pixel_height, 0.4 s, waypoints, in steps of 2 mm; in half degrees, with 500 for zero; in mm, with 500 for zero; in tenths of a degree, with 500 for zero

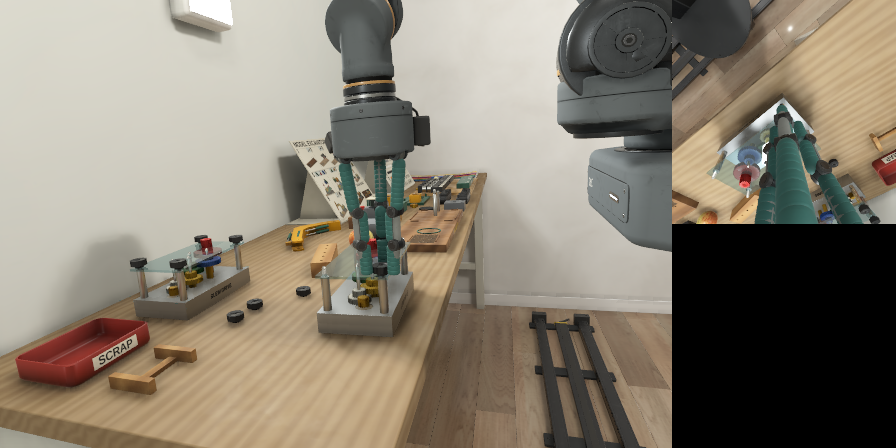R 45 162 557, 0 100 0, -27 0 -96, 24. Base. Camera 1062, -2 19 98, 100 8 0

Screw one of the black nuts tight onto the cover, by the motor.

R380261450500502500510
